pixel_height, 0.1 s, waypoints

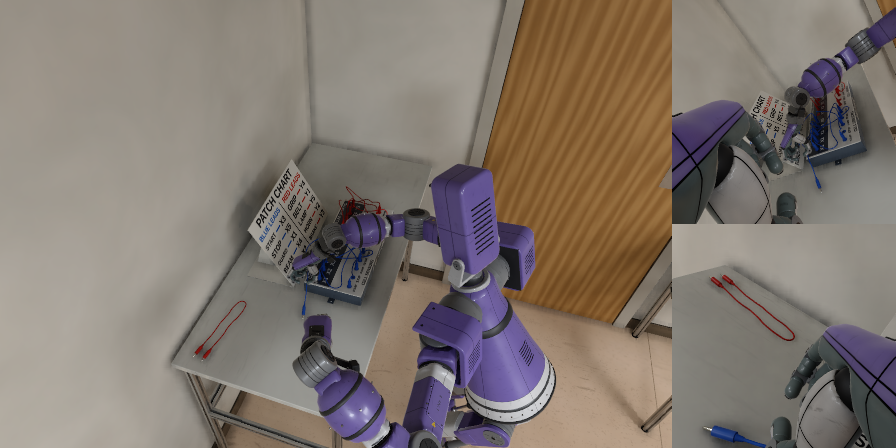R -123 1362 1078, -2 97 -25, -100 0 7, 10, tips 18 29 107, 17 65 108, 7 44 74, -10 40 66. L -37 1051 657, -1 96 27, 3 27 -96, 10, tips 18 -29 106, 18 -65 107, 6 -43 75, -10 -40 66. Base. Camera 1466, 0 70 71, 100 1 0

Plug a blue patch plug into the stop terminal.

R303291061500501501501t499500500i500499500m499500500r501500498 L323340416500500500499t499500500i500500500m500500499r500500500 B500501500
